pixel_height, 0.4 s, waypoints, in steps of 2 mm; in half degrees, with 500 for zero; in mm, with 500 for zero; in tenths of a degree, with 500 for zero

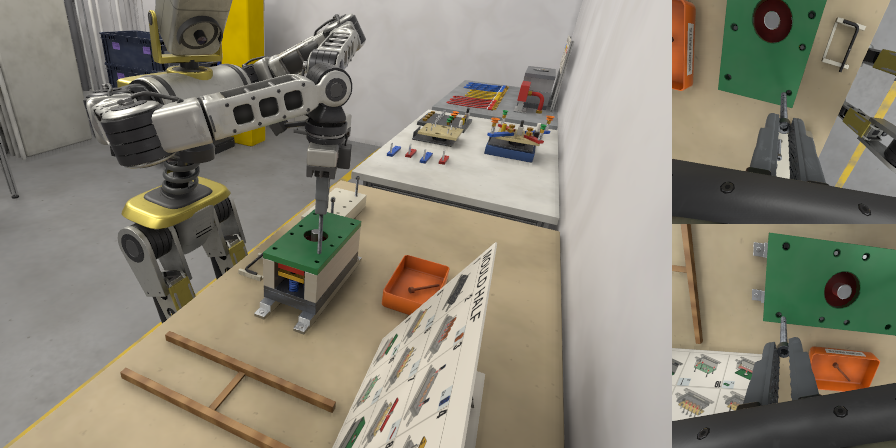R -4 339 700, 0 100 0, 8 0 100, 11. L -13 340 888, 0 100 0, -92 0 38, 11. Base. Camera 1436, 3 47 88, 100 -6 0

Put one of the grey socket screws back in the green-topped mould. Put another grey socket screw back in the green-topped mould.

R319209545500500500489 L316168545500500501489 B500500500
